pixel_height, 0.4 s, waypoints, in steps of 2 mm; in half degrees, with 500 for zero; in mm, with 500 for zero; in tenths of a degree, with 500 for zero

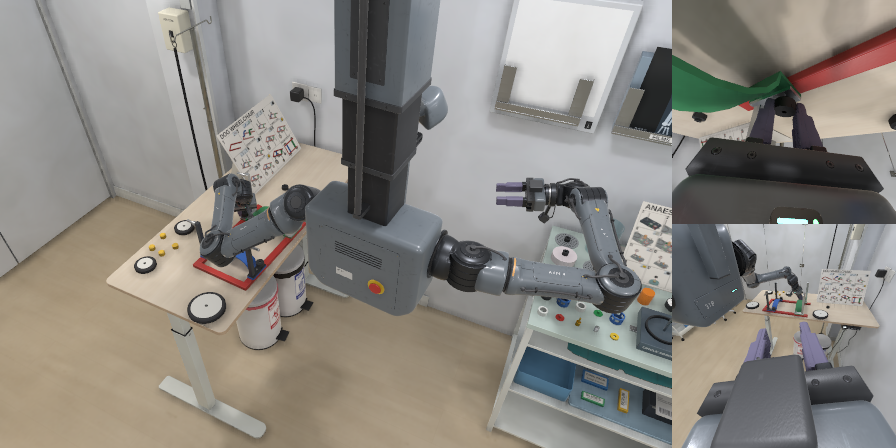R 491 923 1189, -97 14 22, 19 -17 97, 44. L -380 1293 1558, -14 87 48, -96 0 -28, 28. Base. Camera 2228, 0 66 75, 100 1 0

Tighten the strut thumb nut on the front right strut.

R499193652500500500500 L244210467500574500494 B500500500
